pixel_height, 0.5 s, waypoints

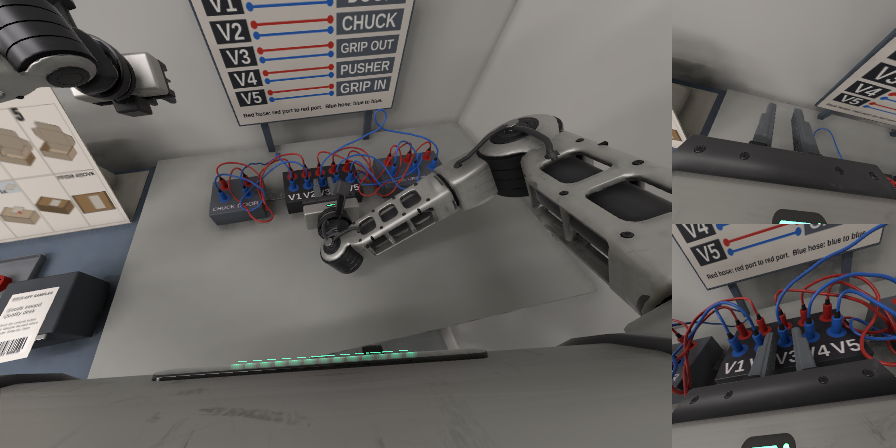R -30 401 371, -20 19 96, 98 0 20, 23. L -330 225 426, -18 64 74, 97 0 23, 23. Base. Head -3 57. Camera 464, 0 84 54, 100 0 0

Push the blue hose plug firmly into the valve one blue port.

R337206086446500489500 L159096239 B500500500 E500499
